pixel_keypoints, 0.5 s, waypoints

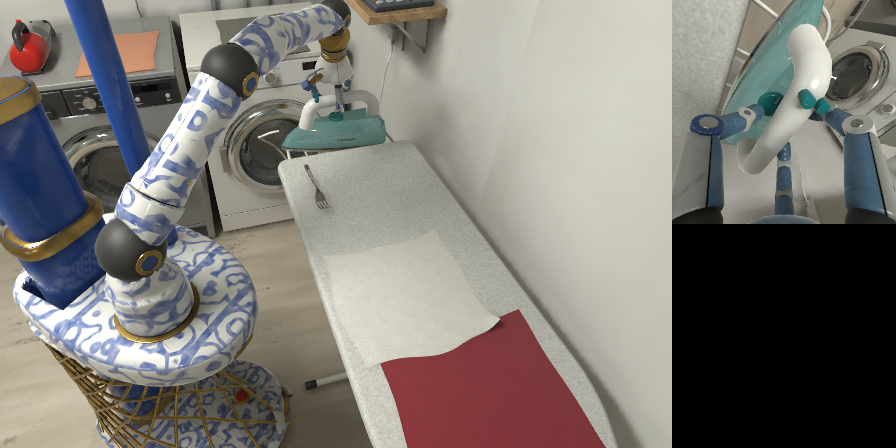R -6 -324 1205, 0 47 88, -28 -85 45, 53, tips 0 -34 147, 30 17 147, -30 17 147. Camera 1578, 0 -73 -69

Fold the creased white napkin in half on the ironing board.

R501237423503313426499286428t500509500i499499500m501499500
